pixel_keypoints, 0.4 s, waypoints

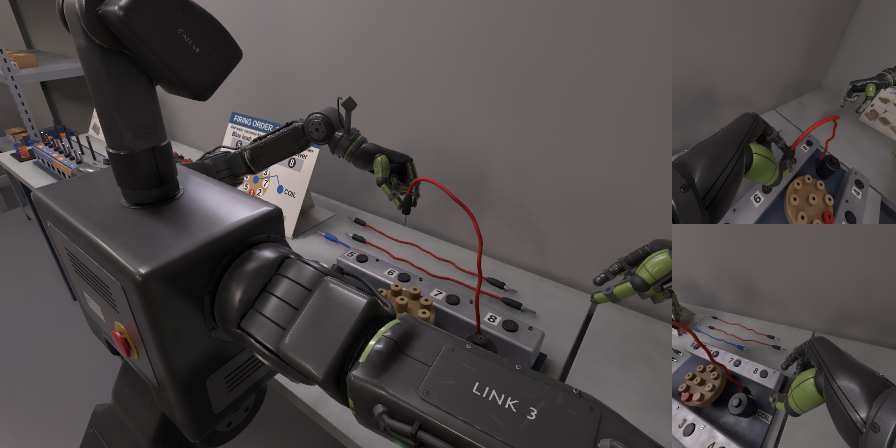R 367 88 548, -58 53 62, 55 -31 77, 22, tips 15 21 124, 15 73 125, 6 44 74, -10 41 66, -21 39 60. L 132 -42 748, 27 92 -29, -94 19 -27, 3, tips 15 -34 123, 16 -58 125, 7 -45 63, -10 -43 56, -22 -42 51. Base. Camera 602, -2 -86 -50

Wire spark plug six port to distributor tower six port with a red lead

R824522533726583539729566530t500499500i500499500m500499500r500500500l499500500 L553324445569408443578406441t507459477i509540475r500500500l501501501
